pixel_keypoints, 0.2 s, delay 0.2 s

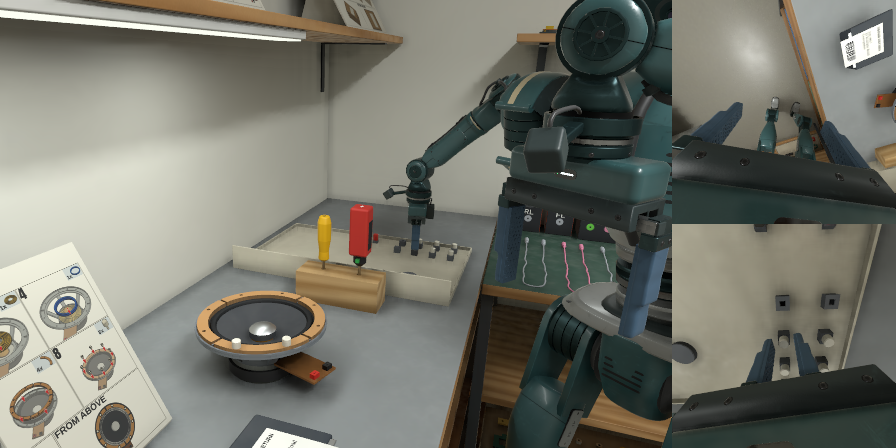R 221 53 1451, -2 95 30, 18 -30 94, 28. L 197 59 451, -2 95 30, -55 -26 79, 110. Base. Camera 524, 2 -95 -30

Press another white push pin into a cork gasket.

R580466500577532500578524500 L747394500 B500500500
